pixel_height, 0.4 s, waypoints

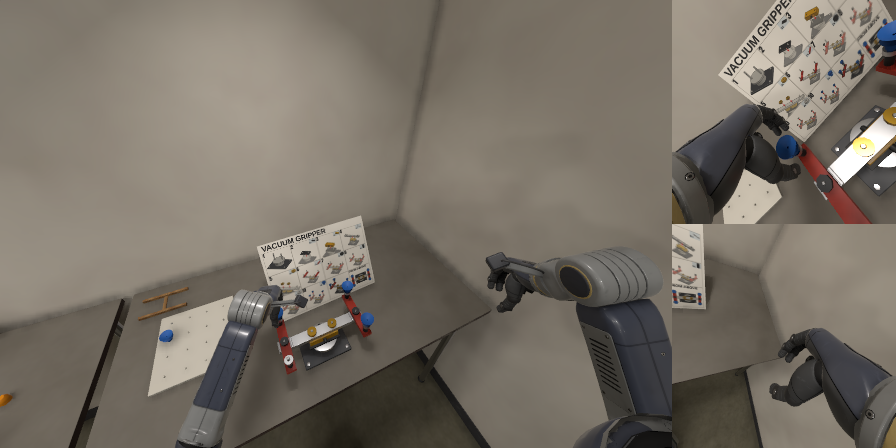R 365 436 299, 0 100 0, 33 0 94, 44, tips 15 18 124, 24 76 125, 6 76 125, -10 40 66, -22 39 59. L -179 627 372, 0 100 0, 15 0 -99, 56, tips 15 -11 125, 24 -82 125, 6 -83 125, -10 -40 63, -22 -40 57. Base. Camera 802, 0 61 79, 100 0 0

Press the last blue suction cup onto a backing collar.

R498295366500500500501t500500500i500500500m500501500r500500500l500500500 L268306207500499500501t500500500i500500500m500499500r500500502l501500502
